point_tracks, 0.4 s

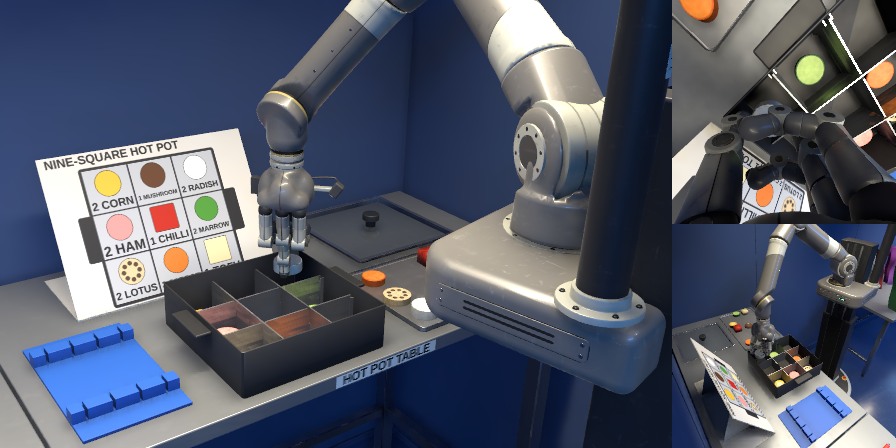R -92 60 1465, -3 93 37, -15 36 -92, 50, tips 0 -59 186, 30 -26 118, 0 15 190, -30 -25 119. Base. Camera 725, 3 -92 -38
0: (285.7, 194.4, 1.421)
1: (289.1, 248.2, 1.497)
2: (281.1, 263.4, 1.433)
3: (0.000, -0.059, 0.186)
4: (0.030, -0.026, 0.118)
5: (0.000, 0.015, 0.190)
6: (-0.030, -0.025, 0.119)
base: (0.000, 0.000, 0.000)

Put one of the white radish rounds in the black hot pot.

0: (286.3, 220.9, 1.439)
1: (288.8, 274.2, 1.509)
2: (282.6, 286.9, 1.458)
3: (0.000, -0.056, 0.187)
4: (0.031, -0.026, 0.118)
5: (0.000, 0.013, 0.190)
6: (-0.030, -0.026, 0.120)
